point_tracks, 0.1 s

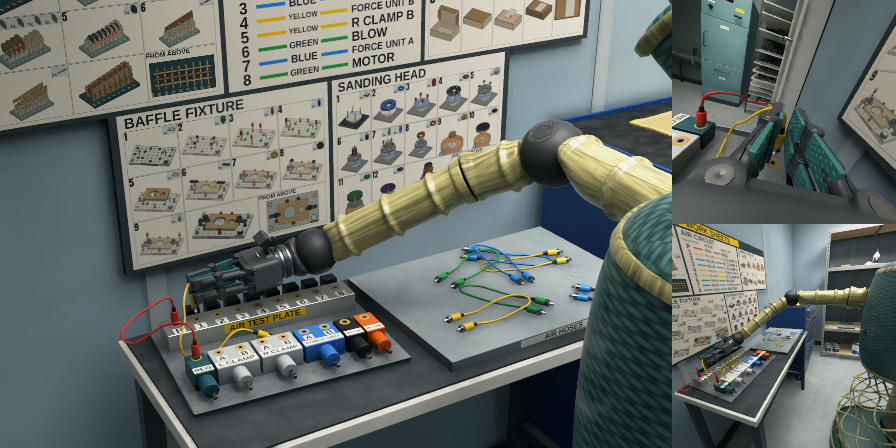R -247 114 1764, -90 27 -34, -42 -36 83, 12. Base. Camera 931, -2 -91 -41
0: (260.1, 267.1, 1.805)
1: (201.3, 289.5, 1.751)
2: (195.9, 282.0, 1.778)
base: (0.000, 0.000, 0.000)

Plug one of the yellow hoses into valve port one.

0: (260.3, 267.8, 1.807)
1: (200.5, 288.7, 1.759)
2: (197.1, 284.1, 1.775)
